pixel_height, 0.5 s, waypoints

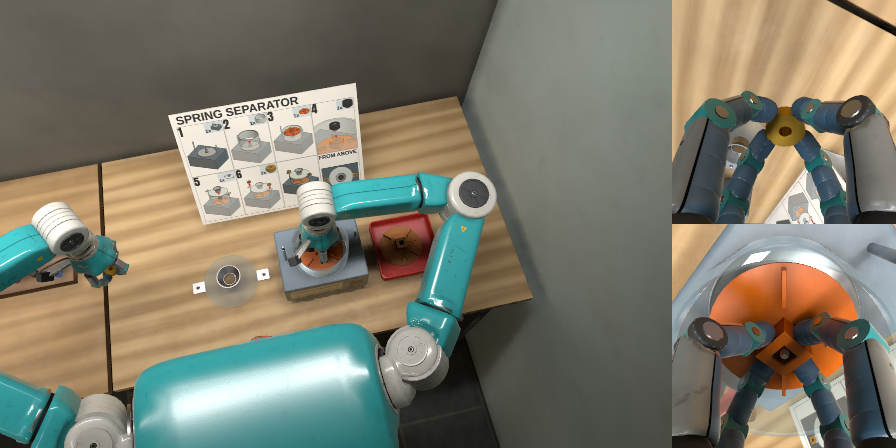R -44 1122 439, 0 100 0, -21 0 98, 20, tips 0 -17 121, 17 0 121, 0 17 121, -16 0 121. L -471 1046 359, 0 100 0, -99 0 17, 20, tips 0 16 122, 15 0 122, 0 -17 122, -18 0 122. Base. Camera 1246, -1 92 40, 100 1 0

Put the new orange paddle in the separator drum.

R320247116500500500485t500512494i482499491m499482490r520500489 L109268201500500500485t500484491i480500488m501523487r521500489 B500500500
